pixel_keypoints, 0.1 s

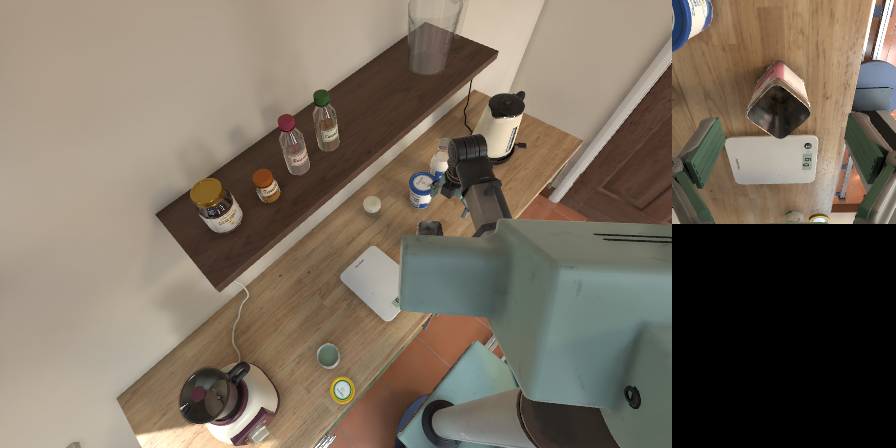R 331 -56 990, 10 51 85, 70 58 -43, 96. Base. Camera 1060, -10 -51 -85

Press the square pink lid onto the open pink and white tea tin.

R620432500 B549500500
